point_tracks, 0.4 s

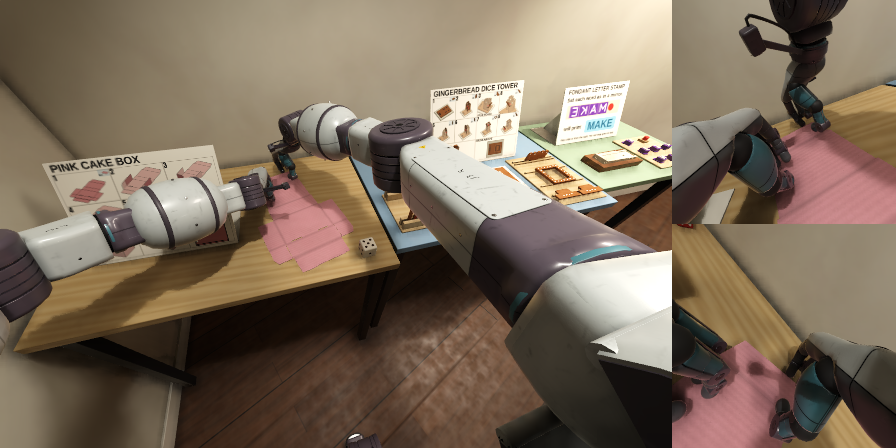R -197 -197 999, 10 73 68, -62 -49 61, 24, tips 24 27 134, 25 89 136, 8 54 93. L -242 -114 908, 8 35 93, 37 86 -35, 16, tips 21 -39 154, 30 -75 154, 6 -76 155. Base. Camera 643, 0 -65 -76
0: (279.1, 146.8, 0.918)
1: (289.2, 176.5, 0.986)
2: (283.8, 172.6, 1.013)
3: (0.024, 0.027, 0.134)
4: (0.025, 0.089, 0.136)
5: (0.008, 0.054, 0.093)
10: (257.3, 174.9, 0.796)
11: (270.9, 196.2, 0.901)
12: (268.2, 188.3, 0.914)
13: (0.021, -0.039, 0.154)
14: (0.030, -0.075, 0.154)
15: (0.006, -0.076, 0.155)
base: (0.000, 0.000, 0.000)

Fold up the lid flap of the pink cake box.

0: (278.7, 145.2, 0.907)
1: (288.7, 175.3, 0.975)
2: (283.7, 171.7, 1.000)
4: (0.026, 0.082, 0.133)
5: (0.008, 0.054, 0.094)
10: (258.2, 178.9, 0.807)
11: (271.9, 200.7, 0.911)
12: (268.3, 190.2, 0.928)
13: (0.020, -0.028, 0.155)
